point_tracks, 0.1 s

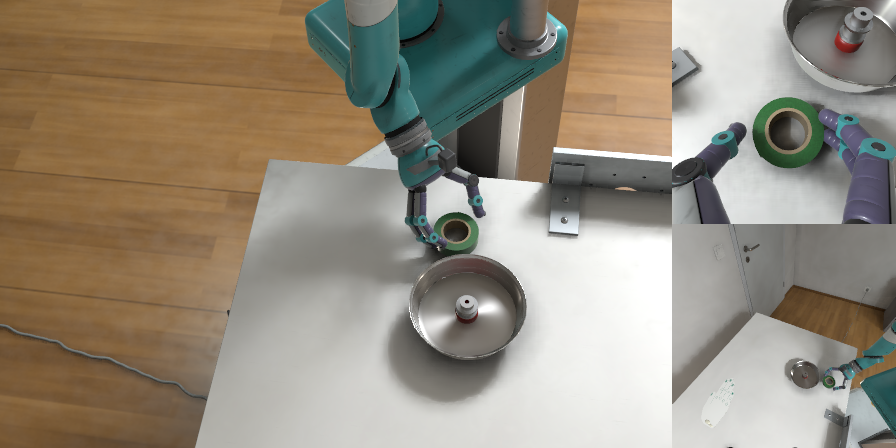R 165 2 1361, 49 85 21, -78 53 -32, 63, tips 0 -39 121, 10 35 123, -10 40 122. Camera 1181, -9 -54 -84
0: (414.1, 148.7, 1.335)
1: (477.8, 208.4, 1.374)
2: (432.7, 240.6, 1.348)
3: (0.000, -0.039, 0.121)
4: (0.010, 0.035, 0.123)
5: (-0.010, 0.040, 0.122)

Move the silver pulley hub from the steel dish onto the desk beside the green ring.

0: (414.0, 139.9, 1.312)
1: (475.8, 202.8, 1.350)
2: (436.0, 231.4, 1.326)
3: (0.000, -0.033, 0.113)
4: (0.010, 0.030, 0.109)
5: (-0.010, 0.030, 0.109)
